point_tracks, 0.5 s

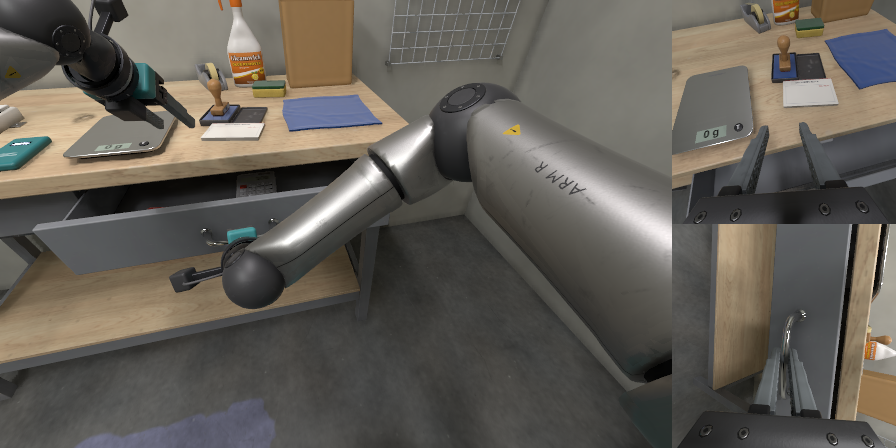R -183 32 519, -40 -12 91, -11 -98 -18, 11. L -288 -181 488, -4 4 100, 100 -5 5, 44. Camera 416, 0 -75 -66
0: (244.4, 254.4, 0.410)
1: (239.3, 247.9, 0.522)
2: (236.4, 231.9, 0.516)
10: (123.1, 83.9, 0.368)
11: (190.6, 120.0, 0.489)
12: (153.6, 121.1, 0.486)

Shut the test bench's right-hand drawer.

0: (244.1, 209.4, 0.489)
1: (239.1, 209.6, 0.600)
2: (237.5, 200.5, 0.596)
10: (79.3, 62.1, 0.330)
11: (163.3, 113.3, 0.451)
12: (122.6, 114.5, 0.447)
